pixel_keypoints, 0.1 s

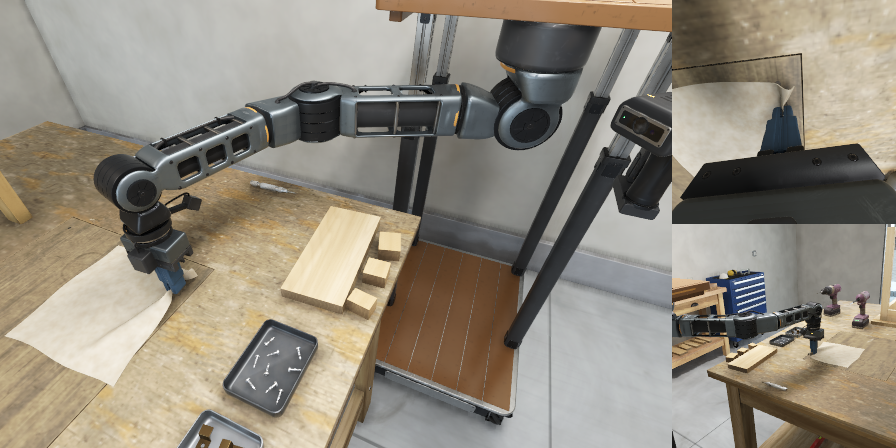R -299 110 669, 1 76 65, 94 22 -26, 2. Camera 538, -1 -76 -65

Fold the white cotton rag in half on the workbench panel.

R337508507353578505361581507
